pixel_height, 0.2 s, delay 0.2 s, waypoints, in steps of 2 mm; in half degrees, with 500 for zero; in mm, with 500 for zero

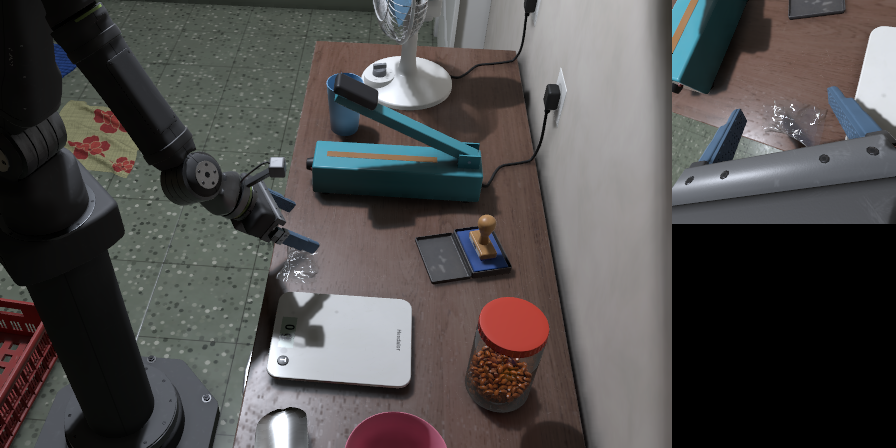R -59 850 869, 68 69 27, 39 -3 -92, 100. Camera 1759, 0 70 72, 100 0 0

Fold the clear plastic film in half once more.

R298223453481467532500
